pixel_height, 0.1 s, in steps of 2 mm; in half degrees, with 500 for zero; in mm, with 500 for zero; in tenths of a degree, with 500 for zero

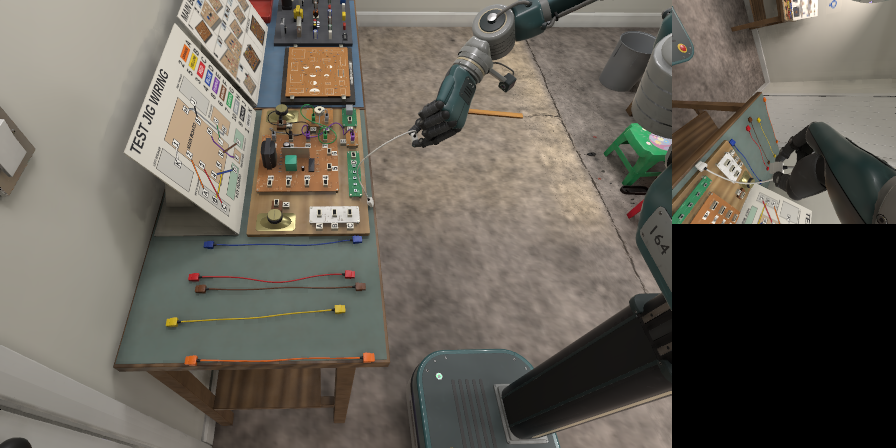R 164 537 582, -71 71 -2, 2 0 -100, 3, tips 13 33 124, 20 57 126, 6 45 63, -10 43 56, -22 42 51. Base. Camera 1550, 1 82 57, 100 -1 0

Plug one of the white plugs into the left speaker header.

R416135506500500500497t505518494i499482492m500500500r500500500l501499500
